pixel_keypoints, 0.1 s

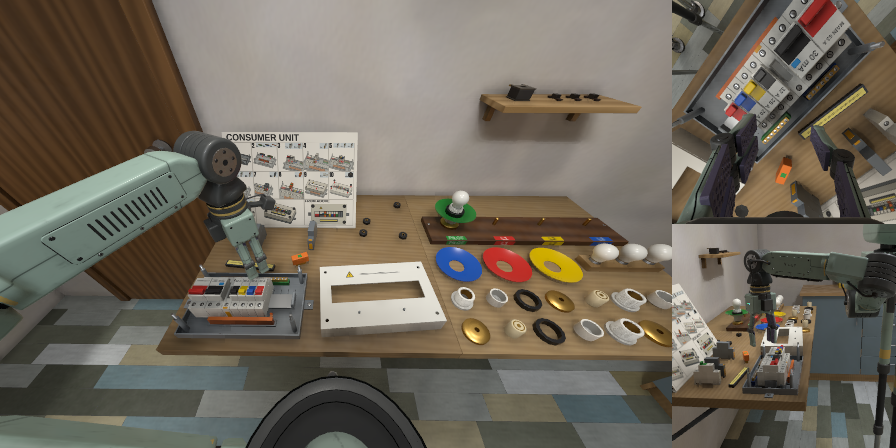R -194 81 506, 0 74 67, -66 -50 56, 58. Base. Head 0 42. Camera 517, 0 -74 -67

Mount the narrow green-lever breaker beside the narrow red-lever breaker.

R397487518423560523404534508 B500500500
